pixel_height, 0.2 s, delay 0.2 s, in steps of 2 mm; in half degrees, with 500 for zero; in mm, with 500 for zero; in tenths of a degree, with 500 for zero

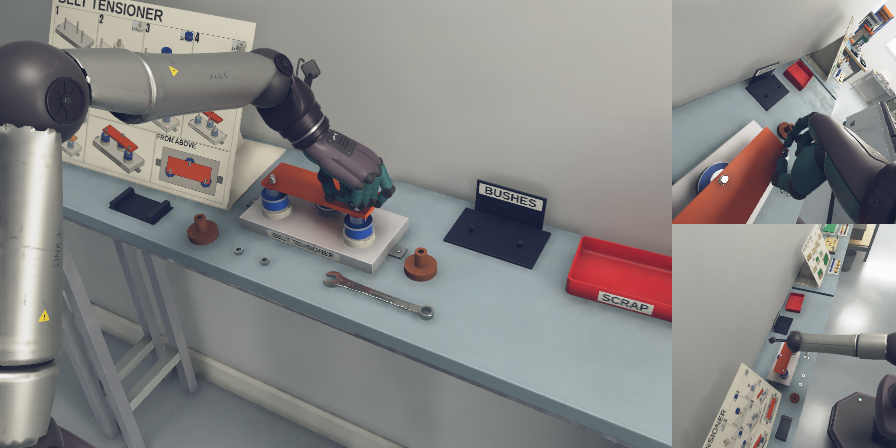R -8 679 851, 0 100 0, 96 0 -28, 9, tips 17 30 106, 18 63 108, 7 45 63, -10 42 56, -22 42 50. Base. Camera 1641, -4 64 77, 100 6 0

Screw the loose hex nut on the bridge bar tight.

R357206481500397500499t500499501i500501500m499499510r500499508l500498506 B500500500
